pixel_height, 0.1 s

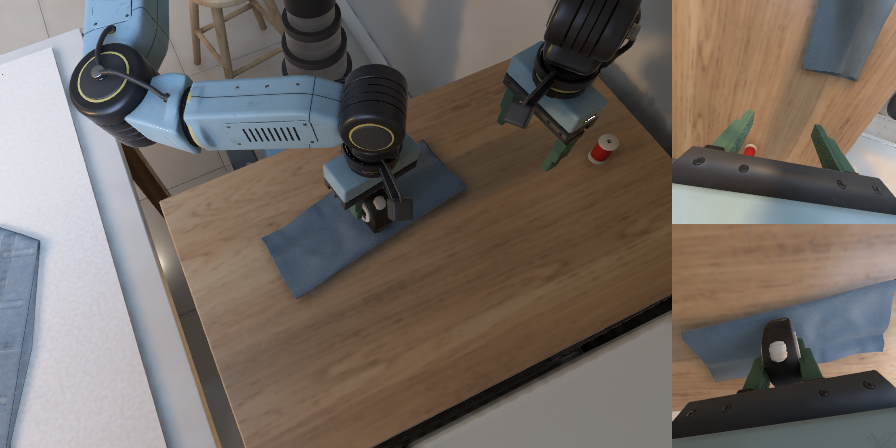R 19 640 335, -1 100 0, -83 -1 -56, 32. L 237 591 403, 0 100 1, -53 -1 85, 80. Camera 685, -4 90 43, 100 4 0

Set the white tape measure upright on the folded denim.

R368202044500500500468 L527137094
